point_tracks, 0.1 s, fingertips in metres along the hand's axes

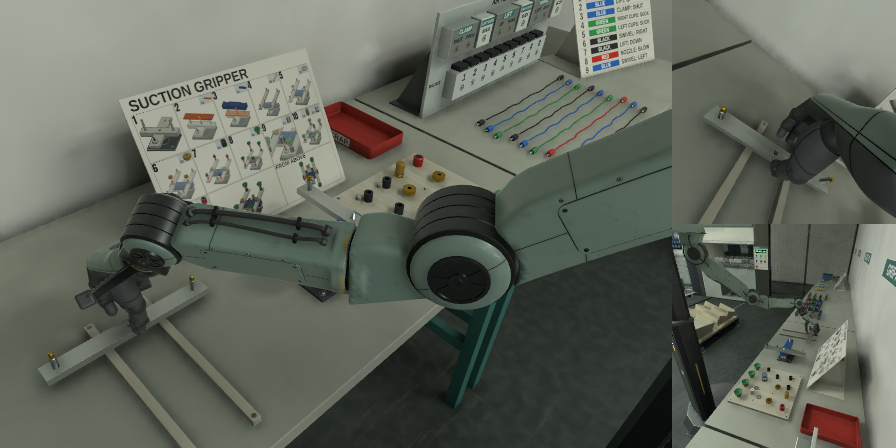R -320 139 813, -6 78 62, -72 -47 52, 40, tips 19 27 148, 31 86 150, 8 86 150, -13 48 80. Base. Camera 669, 6 -78 -62
0: (110.5, 255.4, 0.738)
1: (136.7, 324.7, 0.797)
2: (116.7, 302.9, 0.828)
3 thumb: (0.019, 0.027, 0.148)
4 index: (0.031, 0.086, 0.150)
5 middle: (0.008, 0.086, 0.150)
6 ring: (-0.013, 0.048, 0.080)
base: (0.000, 0.000, 0.000)

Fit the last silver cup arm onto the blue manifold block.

0: (110.9, 256.4, 0.740)
1: (137.0, 325.5, 0.799)
2: (117.0, 303.8, 0.830)
base: (0.000, 0.000, -0.001)
